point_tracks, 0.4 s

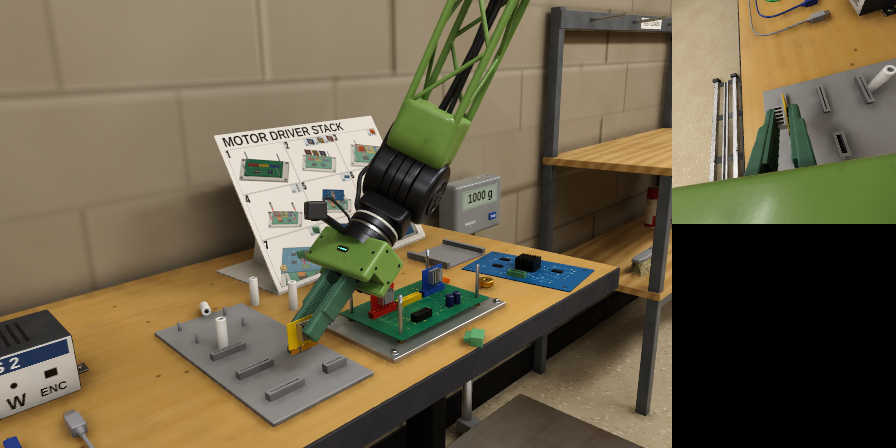R -42 132 645, -55 78 -31, -65 -17 74, 14. Base. Camera 1157, -5 -96 -26
0: (354.8, 254.7, 0.682)
1: (308.2, 340.9, 0.633)
2: (290.8, 331.6, 0.658)
base: (0.000, 0.000, 0.000)

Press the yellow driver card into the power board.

0: (399.4, 215.1, 0.752)
1: (357.1, 288.6, 0.708)
2: (346.7, 284.7, 0.723)
